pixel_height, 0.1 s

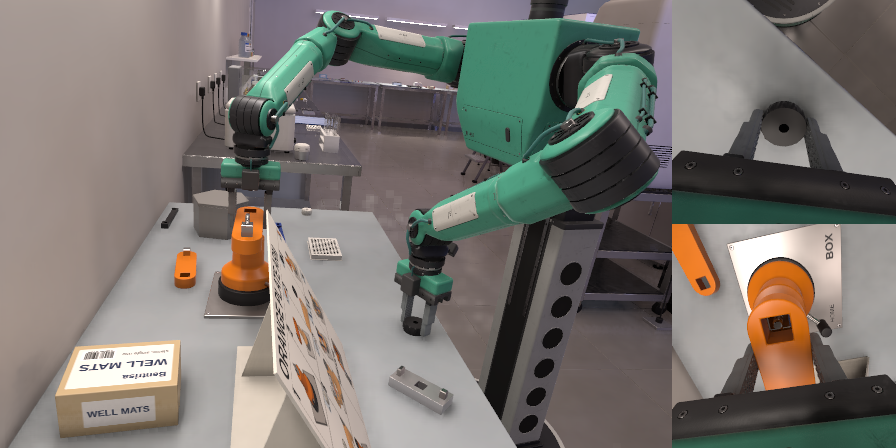R -144 332 903, 0 100 0, 99 0 12, 54. L 209 499 845, 0 100 0, 59 0 -81, 46. Base. Camera 515, 3 34 94, 100 -9 0

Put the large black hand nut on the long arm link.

R249220185499500500490 L415321017500500500490 B500500500
